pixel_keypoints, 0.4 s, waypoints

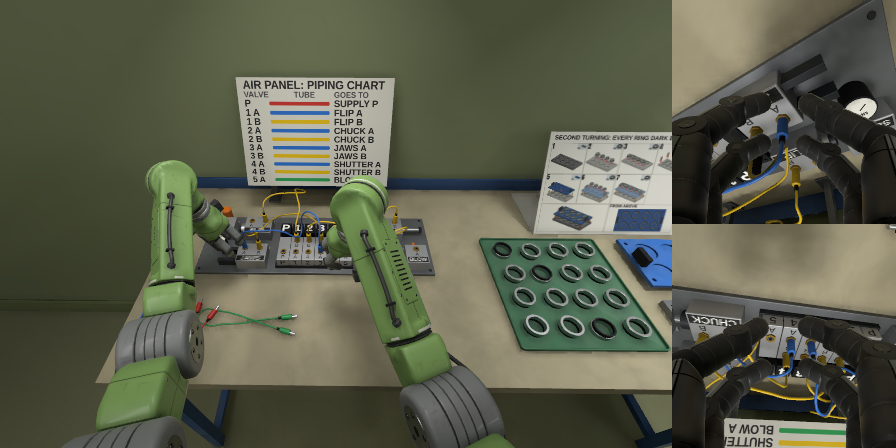R 22 75 742, -6 41 91, -98 13 -13, 21, tips 19 -19 147, 18 18 147, -18 19 146, -18 -19 147. L -277 52 836, 15 52 84, -83 -39 39, 19, tips 18 18 147, 18 -18 147, -18 -18 146, -18 18 146. Base. Head 0 46. Camera 743, 0 -70 -72

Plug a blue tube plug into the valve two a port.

R514518500516546499502548500t500500500i500500500m500500500r500500500 L359486459380522462390529466t500500500i500501500m500500500r500499500
